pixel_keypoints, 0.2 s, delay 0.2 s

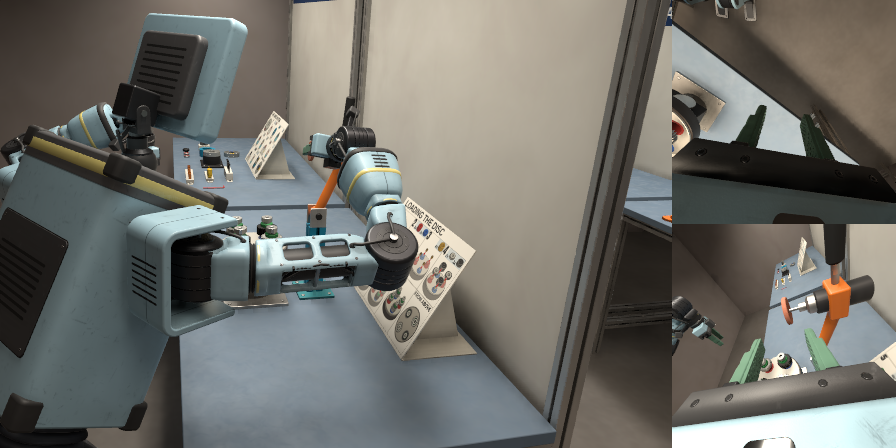R -41 -174 1444, -39 -1 92, 91 14 39, 57. L -536 -101 1644, -5 95 32, -66 -27 70, 48. Base. Camera 719, 6 -95 -32

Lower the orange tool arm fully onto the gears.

R526386512487372502516378509 L307382500 B500500500
